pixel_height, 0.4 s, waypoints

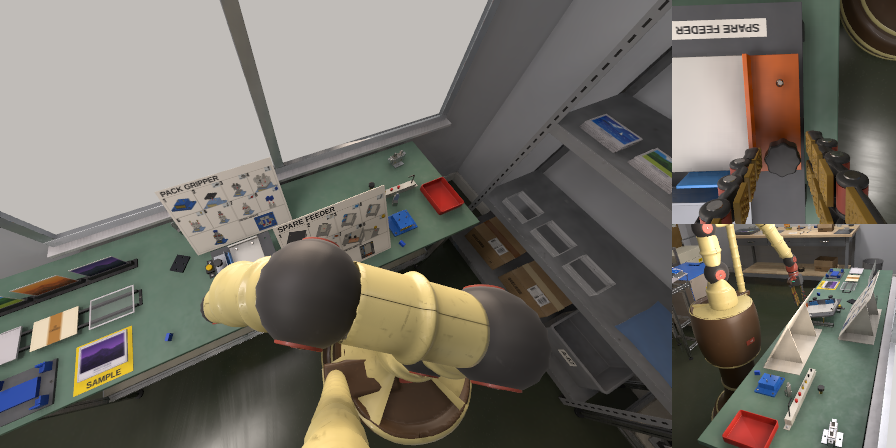R -294 854 149, -8 98 19, 41 20 -89, 38. Base. Camera 947, 0 88 48, 100 0 0

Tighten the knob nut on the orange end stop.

R250302093508405482500 B500500500
